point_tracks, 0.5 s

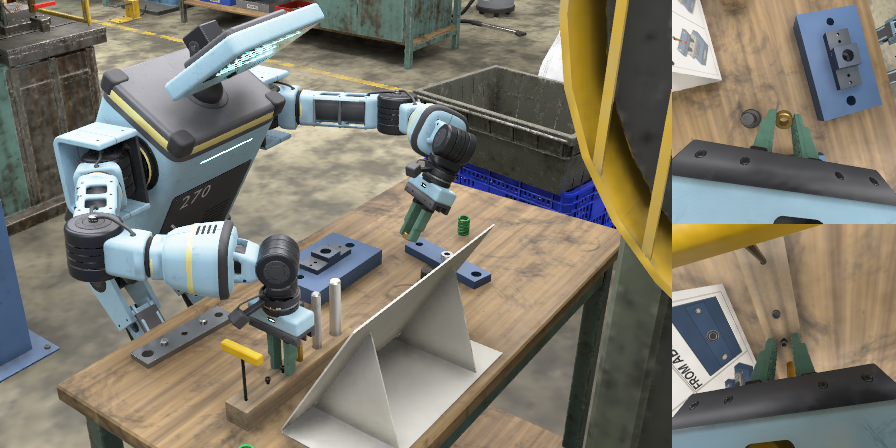R -93 247 1450, 1 89 46, -79 -28 55, 22. L 156 19 1750, -42 88 23, -43 -41 80, 22. Base. Camera 940, -1 -89 -46
0: (279.4, 305.8, 1.395)
1: (291.0, 367.8, 1.439)
2: (273.2, 359.1, 1.462)
10: (434.1, 181.5, 1.723)
11: (403.8, 227.8, 1.767)
12: (413.8, 236.2, 1.733)
base: (0.000, 0.000, 0.000)

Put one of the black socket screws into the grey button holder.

0: (279.3, 305.8, 1.395)
1: (286.3, 365.6, 1.444)
2: (277.7, 361.4, 1.455)
10: (434.1, 181.5, 1.723)
11: (406.4, 230.0, 1.758)
12: (411.2, 234.0, 1.741)
